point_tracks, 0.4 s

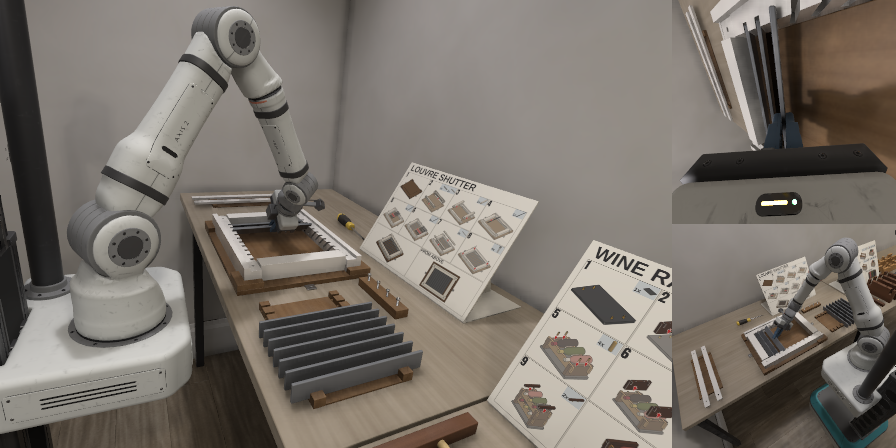R -182 8 1143, -42 44 79, 25 90 -36, 5. Base. Camera 445, 9 -94 -32
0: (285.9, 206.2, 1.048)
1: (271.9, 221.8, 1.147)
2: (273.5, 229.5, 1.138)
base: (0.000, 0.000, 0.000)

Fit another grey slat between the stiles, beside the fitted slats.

0: (284.6, 207.7, 1.056)
1: (271.0, 223.8, 1.155)
2: (272.3, 230.0, 1.148)
